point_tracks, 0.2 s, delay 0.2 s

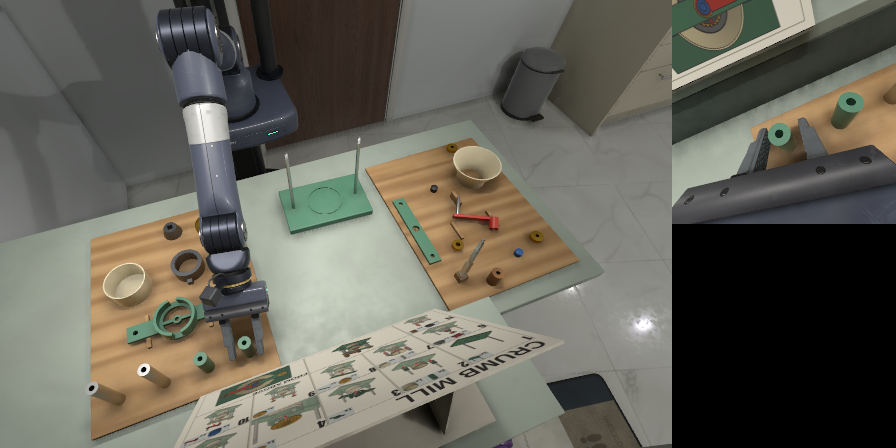R -168 235 691, 14 98 15, -98 16 -12, 40. Base. Camera 1582, 0 -58 -82
0: (233.5, 287.5, 0.674)
1: (261.4, 345.5, 0.695)
2: (228.9, 351.9, 0.688)
base: (0.000, 0.000, 0.000)

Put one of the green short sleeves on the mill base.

0: (233.3, 287.4, 0.673)
1: (257.7, 346.1, 0.694)
2: (232.2, 351.2, 0.688)
